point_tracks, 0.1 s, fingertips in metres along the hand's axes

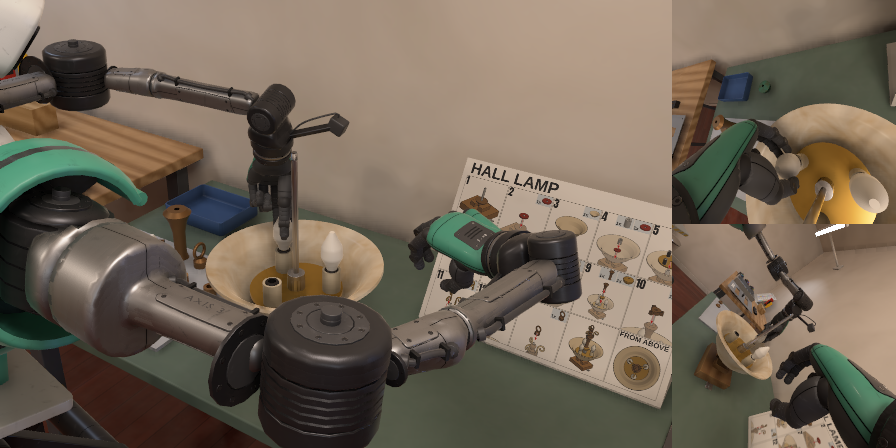R 131 62 971, -11 44 89, -62 -73 29, 28, tips 15 25 124, 24 68 125, 6 69 125, -10 40 66, -21 39 60. L -87 7 1220, 2 99 15, 11 15 -98, 33, tips 15 -22 125, 24 -70 126, 7 -70 125, -10 -41 65, -22 -39 59. Base. Camera 1504, 1 -88 -47
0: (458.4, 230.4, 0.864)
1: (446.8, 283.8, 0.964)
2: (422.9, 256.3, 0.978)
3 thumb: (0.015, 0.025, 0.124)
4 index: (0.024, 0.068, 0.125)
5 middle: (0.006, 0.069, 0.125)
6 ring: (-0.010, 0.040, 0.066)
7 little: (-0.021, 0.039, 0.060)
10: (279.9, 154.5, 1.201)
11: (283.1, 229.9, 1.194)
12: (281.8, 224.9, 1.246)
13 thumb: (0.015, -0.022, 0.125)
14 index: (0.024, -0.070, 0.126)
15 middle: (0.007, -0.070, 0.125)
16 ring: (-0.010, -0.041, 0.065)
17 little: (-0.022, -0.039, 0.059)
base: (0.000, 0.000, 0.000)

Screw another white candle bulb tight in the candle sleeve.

0: (458.9, 230.5, 0.864)
1: (447.4, 284.1, 0.964)
2: (423.2, 256.3, 0.978)
4 index: (0.024, 0.067, 0.125)
10: (288.7, 155.2, 1.192)
11: (279.2, 229.4, 1.203)
12: (286.8, 225.2, 1.236)
13 thumb: (0.016, -0.034, 0.122)
14 index: (0.023, -0.063, 0.124)
15 middle: (0.006, -0.064, 0.124)
16 ring: (-0.010, -0.041, 0.063)
17 little: (-0.021, -0.040, 0.057)
